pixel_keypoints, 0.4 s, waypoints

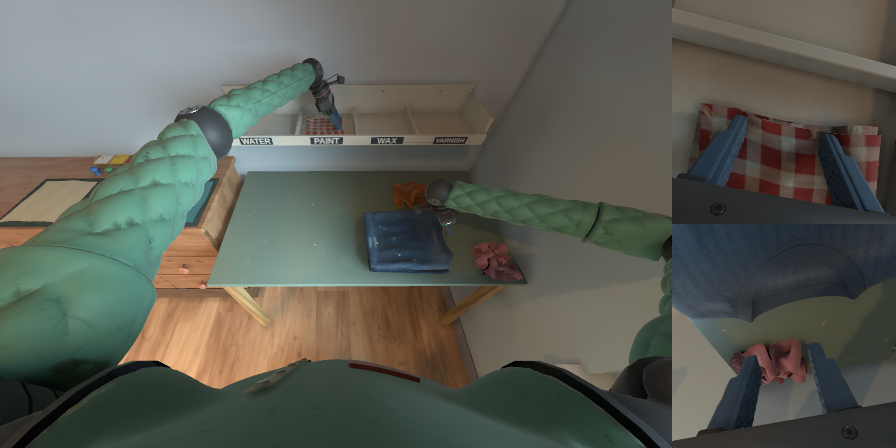R 429 10 862, 47 54 70, 0 -79 61, 41. L 8 -436 958, 47 54 70, 1 79 -61, 63. Base. Head 0 52. Camera 1618, 0 -61 -79

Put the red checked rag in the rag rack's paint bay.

R605475499612512499607493499 L487311506501355510501343501 B500500500
